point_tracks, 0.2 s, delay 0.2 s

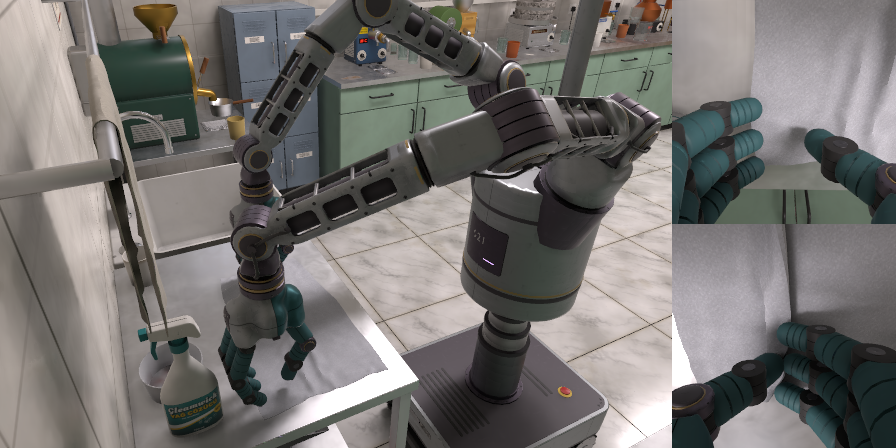R -197 127 1336, 1 85 52, -90 23 -37, 0, tips 0 -15 231, 37 5 233, 0 11 236, -37 1 233. L -135 314 997, 0 86 51, 90 -22 37, 44, tips 0 37 232, 37 -35 235, 0 -35 235, -37 -35 235. Camera 1695, 0 -86 -52
0: (260.3, 232.4, 1.273)
1: (267.6, 267.8, 1.339)
2: (260.7, 269.7, 1.332)
3: (0.000, -0.015, 0.231)
4: (0.037, 0.005, 0.233)
5: (0.000, 0.011, 0.236)
6: (-0.037, 0.001, 0.233)
10: (265.7, 331.4, 0.935)
11: (284.5, 369.3, 1.009)
12: (254.9, 379.8, 0.985)
13: (0.000, 0.037, 0.232)
14: (0.037, -0.035, 0.235)
15: (0.000, -0.035, 0.235)
16: (-0.037, -0.035, 0.235)

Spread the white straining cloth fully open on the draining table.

0: (260.4, 232.4, 1.273)
1: (267.7, 267.7, 1.339)
2: (260.8, 269.7, 1.332)
3: (0.000, -0.009, 0.228)
4: (0.037, 0.006, 0.233)
5: (0.000, 0.003, 0.233)
10: (282.7, 315.5, 0.938)
11: (300.4, 354.1, 1.012)
12: (271.4, 364.3, 0.988)
14: (0.037, -0.035, 0.234)
15: (0.000, -0.035, 0.234)
16: (-0.037, -0.035, 0.234)
